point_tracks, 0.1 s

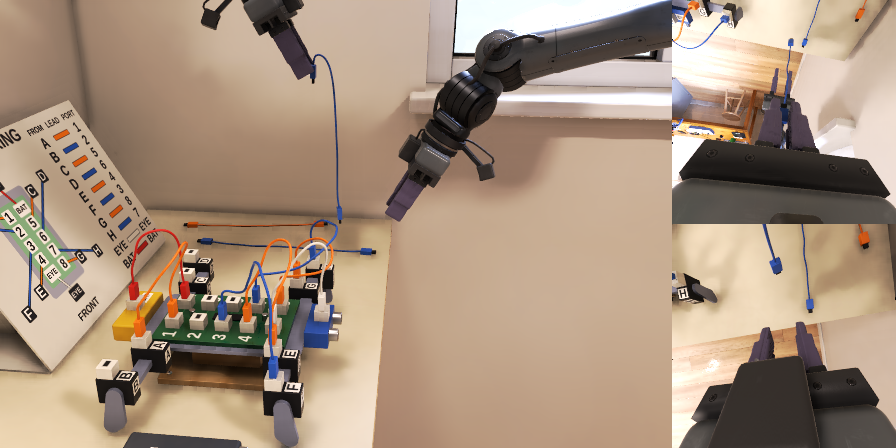R 100 -29 1084, -50 78 39, 12 -38 92, 32. L -50 -243 1013, 49 82 28, 12 -38 92, 13. Base. Camera 504, 0 -92 -38
0: (435.7, 146.4, 1.038)
1: (395.0, 211.6, 1.061)
2: (396.0, 200.3, 1.108)
10: (262.3, -4.8, 0.980)
11: (304.4, 64.9, 1.028)
12: (301.0, 68.3, 0.998)
base: (0.000, 0.000, 0.000)

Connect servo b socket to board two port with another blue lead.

0: (432.2, 145.8, 1.042)
1: (392.7, 211.4, 1.064)
2: (393.1, 200.2, 1.112)
10: (262.3, -4.8, 0.980)
11: (303.8, 65.5, 1.022)
12: (301.7, 67.6, 1.004)
